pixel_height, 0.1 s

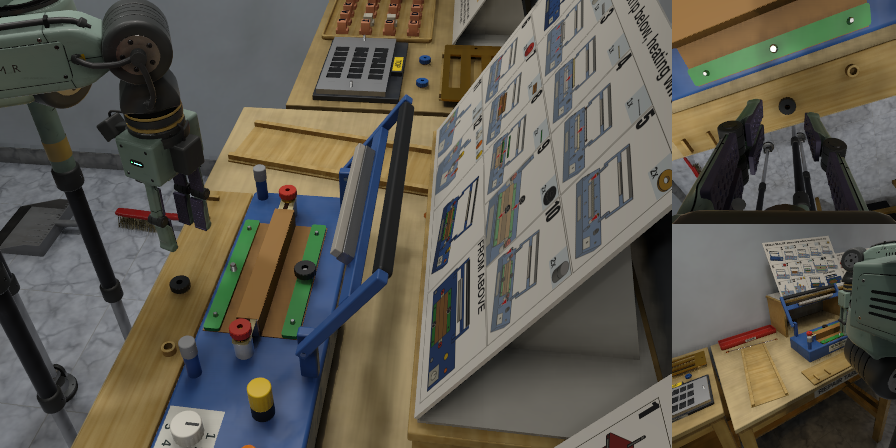R -214 535 644, 0 100 0, -46 0 -89, 39. Base. Camera 660, -2 64 77, 100 4 0

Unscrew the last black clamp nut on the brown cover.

R193225127500518499500 B500500500
